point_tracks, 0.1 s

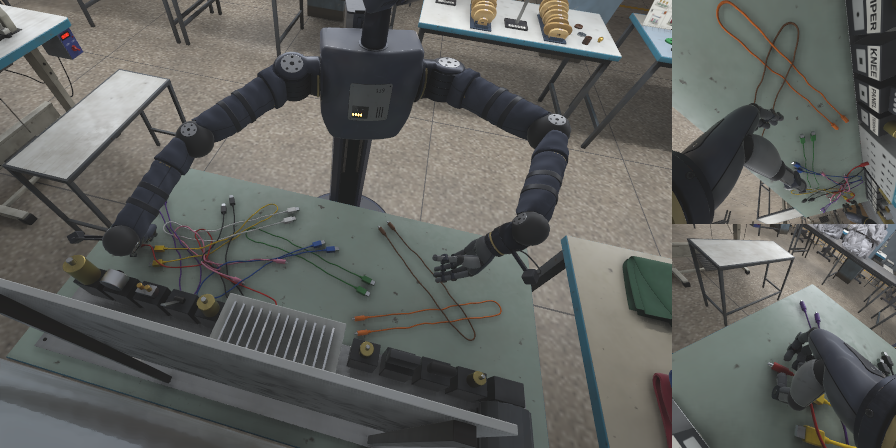R -594 64 956, -31 57 76, -12 -82 56, 11, tips 17 29 107, 18 65 108, 6 43 75, -10 40 66, -21 39 60. L 258 112 803, -96 17 24, -29 -55 -79, 96, tips 15 12 123, 21 -106 124, 4 -106 125, -13 -107 122, -28 -104 102. Base. Camera 862, 5 -57 -82
0: (129.4, 221.4, 0.865)
1: (135.5, 248.9, 0.948)
2: (137.8, 240.0, 0.965)
3: (0.017, 0.029, 0.107)
4: (0.018, 0.065, 0.108)
5: (0.006, 0.043, 0.075)
6: (-0.010, 0.040, 0.066)
7: (-0.021, 0.039, 0.060)
10: (488.7, 260.9, 0.774)
11: (436.6, 256.9, 0.758)
12: (438.4, 277.1, 0.849)
13: (0.015, 0.012, 0.123)
14: (0.021, -0.106, 0.124)
15: (0.004, -0.106, 0.125)
16: (-0.013, -0.107, 0.122)
17: (-0.028, -0.104, 0.102)
base: (0.000, 0.000, 0.000)

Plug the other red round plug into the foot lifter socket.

0: (129.1, 222.2, 0.866)
1: (135.2, 249.5, 0.948)
2: (137.6, 240.7, 0.966)
3: (0.017, 0.028, 0.107)
4: (0.018, 0.066, 0.108)
6: (-0.010, 0.040, 0.067)
10: (488.7, 260.8, 0.774)
11: (436.6, 256.8, 0.758)
12: (438.4, 277.0, 0.849)
